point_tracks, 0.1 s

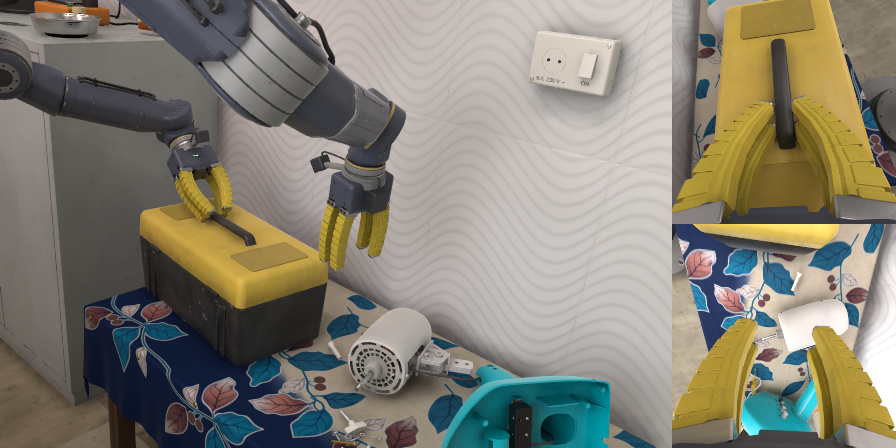R 24 52 1100, -12 85 51, 77 -25 59, 60. L -245 -21 1349, 44 85 -29, -77 19 -62, 19. Camera 695, 8 -93 -37
0: (359.5, 191.5, 1.039)
1: (330.7, 261.0, 1.076)
2: (366.9, 247.8, 1.124)
10: (193.4, 164.8, 1.385)
11: (207.3, 214.6, 1.338)
12: (223.8, 211.2, 1.361)

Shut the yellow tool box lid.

0: (359.6, 191.7, 1.039)
1: (331.0, 261.1, 1.077)
2: (366.8, 248.0, 1.124)
10: (194.6, 165.3, 1.386)
11: (203.4, 215.9, 1.332)
12: (229.5, 210.8, 1.370)
